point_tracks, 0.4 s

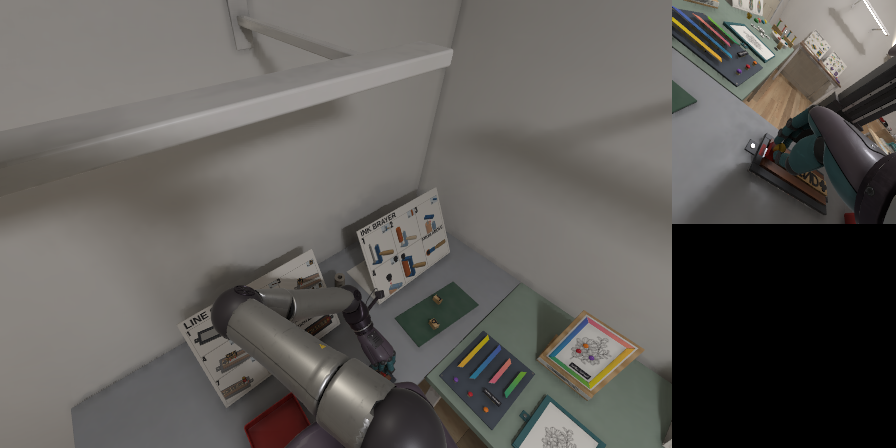R 141 419 882, 11 84 53, 64 35 -68, 8, tips 15 33 124, 23 55 125, 6 57 126, -10 43 56, -22 42 51. Base. Camera 971, 0 -73 -69
0: (381.2, 338.1, 0.819)
1: (378.7, 360.6, 0.892)
2: (385.9, 367.0, 0.873)
3: (0.015, 0.033, 0.124)
4: (0.023, 0.055, 0.125)
5: (0.006, 0.057, 0.126)
6: (-0.010, 0.043, 0.056)
7: (-0.022, 0.042, 0.051)
base: (0.000, 0.000, 0.000)

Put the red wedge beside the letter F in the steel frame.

0: (385.4, 344.1, 0.807)
1: (379.7, 363.2, 0.887)
2: (384.7, 368.2, 0.875)
3: (0.015, 0.043, 0.121)
4: (0.022, 0.051, 0.123)
5: (0.006, 0.050, 0.123)
6: (-0.011, 0.042, 0.056)
7: (-0.021, 0.042, 0.051)
